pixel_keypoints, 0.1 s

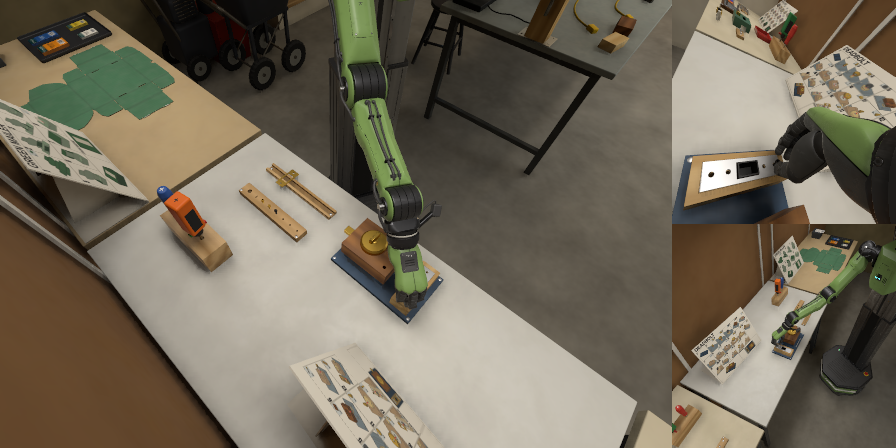R 162 154 772, 0 59 81, 18 80 -58, 10, tips 15 35 124, 24 59 125, 7 60 125, -10 40 66. Base. Camera 806, 1 -54 -84

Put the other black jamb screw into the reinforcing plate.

R578556475565584481570607475t500498500i500502500m500502500r500500499 B500500500
